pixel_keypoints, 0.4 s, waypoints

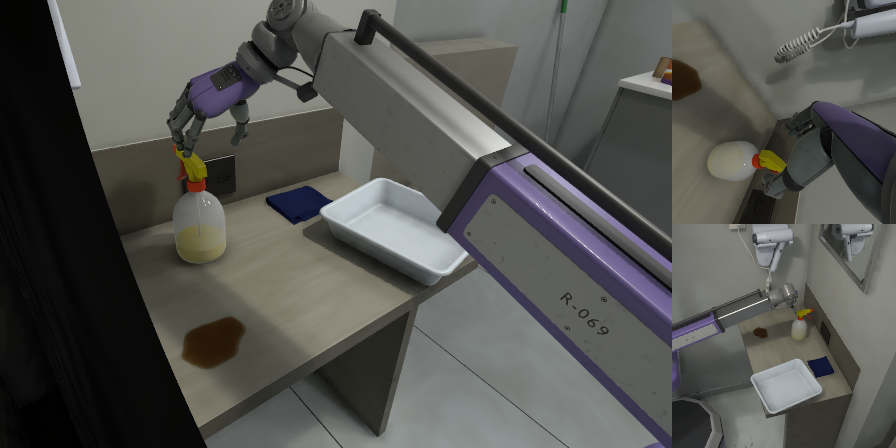R -200 -129 700, -32 58 75, -80 27 -54, 69, tips 15 6 122, 21 89 123, 4 92 123, -12 93 120, -28 96 101. Camera 534, 9 -84 -54

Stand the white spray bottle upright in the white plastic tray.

R367302515384380516329397507t500498500i500501500m500498500r500497500l501495502
